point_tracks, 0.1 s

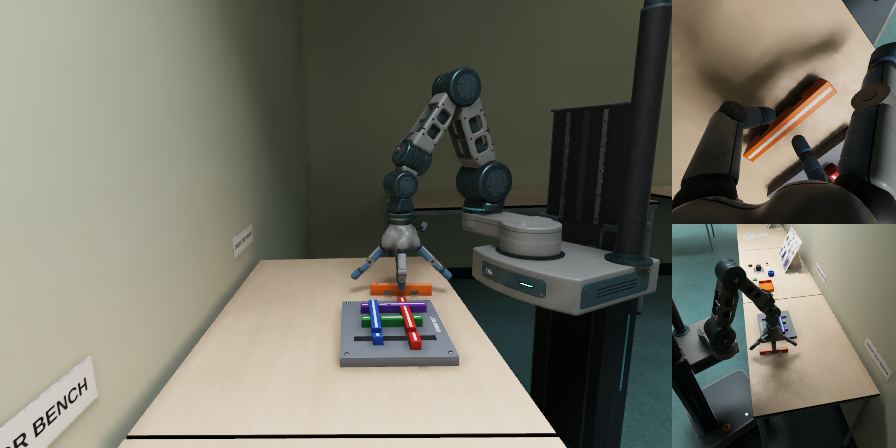R 176 154 1083, 4 98 19, -10 19 -98, 39, tips 0 -29 158, 124 0 138, 0 29 158, -124 0 138. Base. Camera 409, -3 -98 -20
0: (399.6, 236.5, 1.060)
1: (399.2, 276.1, 1.112)
2: (400.6, 283.3, 1.054)
3: (0.000, -0.029, 0.158)
4: (0.124, 0.000, 0.138)
5: (0.000, 0.029, 0.158)
6: (-0.124, 0.000, 0.138)
base: (0.000, 0.000, 0.000)

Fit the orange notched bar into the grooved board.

0: (399.7, 239.4, 1.062)
1: (399.4, 279.6, 1.107)
2: (400.4, 285.3, 1.063)
3: (0.000, -0.022, 0.155)
4: (0.122, 0.000, 0.140)
5: (0.000, 0.018, 0.154)
6: (-0.122, 0.000, 0.140)
